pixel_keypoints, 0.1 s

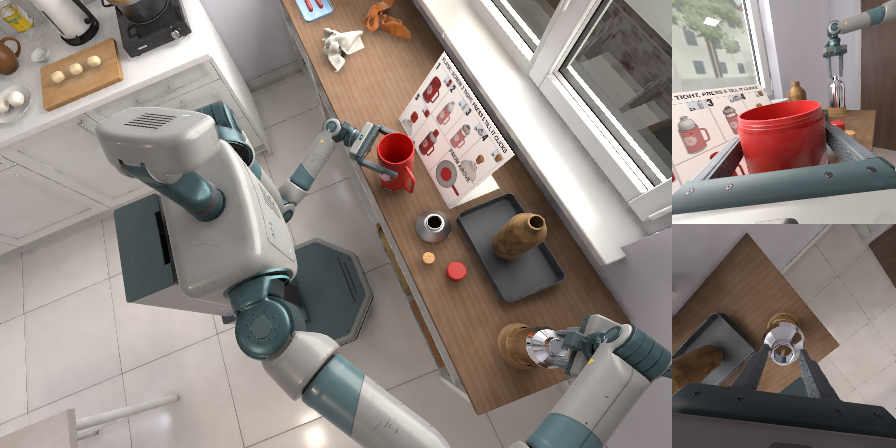R 521 290 798, 14 32 94, -48 85 -21, 56. L 217 -215 1114, 86 43 -28, -49 85 -21, 118. Base. Camera 1174, -15 -32 -94

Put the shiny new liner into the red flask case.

R746687514724662512713706512 L533381500556424501573377499 B500500500
